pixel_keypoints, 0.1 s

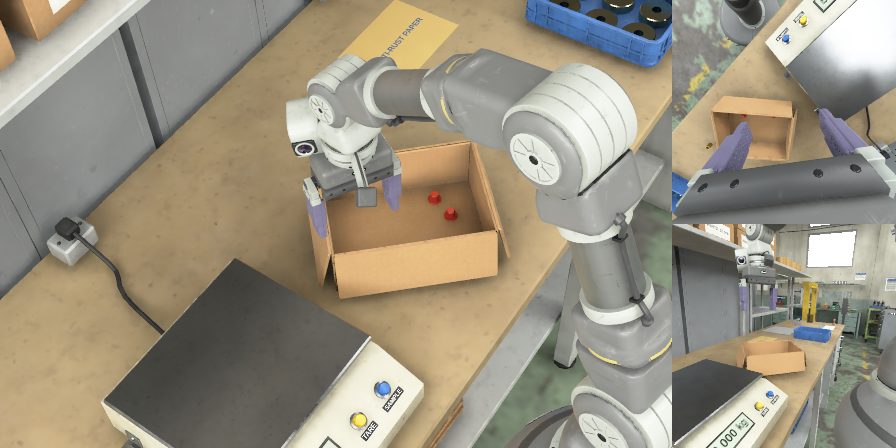R 26 -17 1384, 7 61 79, -92 35 -19, 94. Camera 1389, -7 -61 -79

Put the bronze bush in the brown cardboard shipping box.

R543367534569437531524471534
